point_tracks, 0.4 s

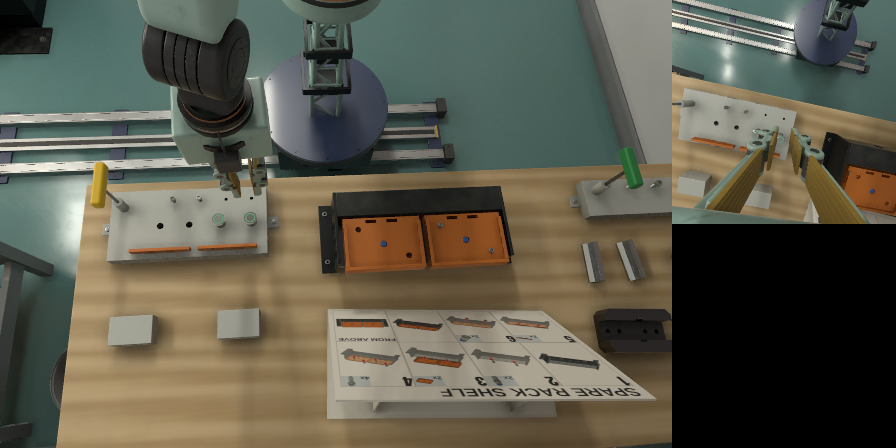R -159 -71 793, -5 32 95, 99 -12 9, 24. Base. Camera 871, 6 -32 -94
0: (233.0, 149.9, 0.679)
1: (231.9, 183.8, 0.791)
2: (257.0, 181.0, 0.795)
base: (0.000, 0.000, 0.000)

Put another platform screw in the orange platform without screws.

0: (176.8, 147.1, 0.695)
1: (183.2, 180.4, 0.806)
2: (206.5, 177.7, 0.811)
